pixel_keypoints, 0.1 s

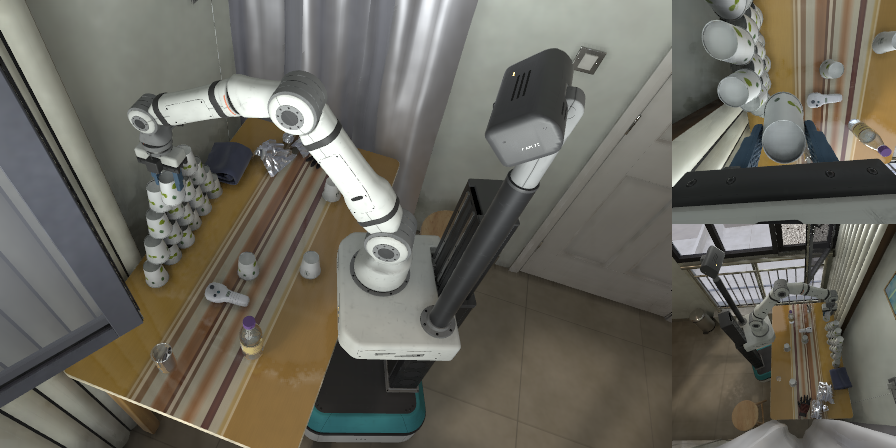R -438 -109 1179, -9 62 78, 95 27 -11, 49. Base. Camera 1297, 9 -61 -79

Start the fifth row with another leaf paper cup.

R319360520319408518340416519
